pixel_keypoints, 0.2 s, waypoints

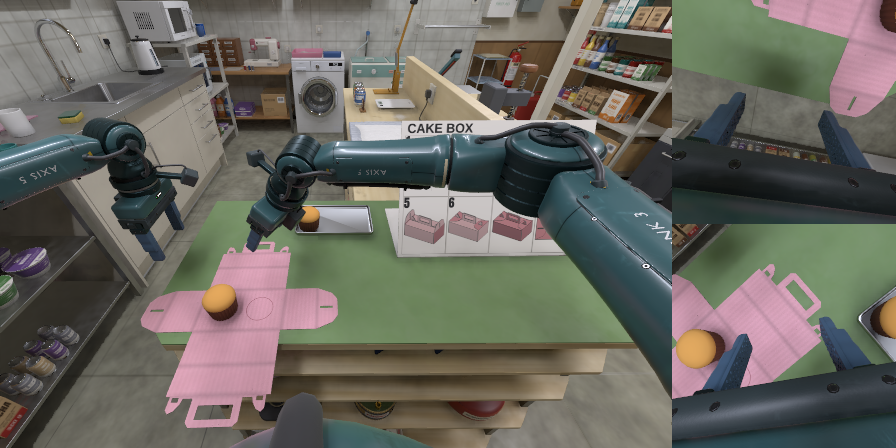R -143 17 553, -44 52 73, 46 -57 68, 74. L -344 31 554, 0 77 63, 3 63 -77, 80. Base. Head -6 39. Camera 1341, 0 -77 -64

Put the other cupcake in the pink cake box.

R466440555431508555459474546 L306446501321547500343498500 B500501500
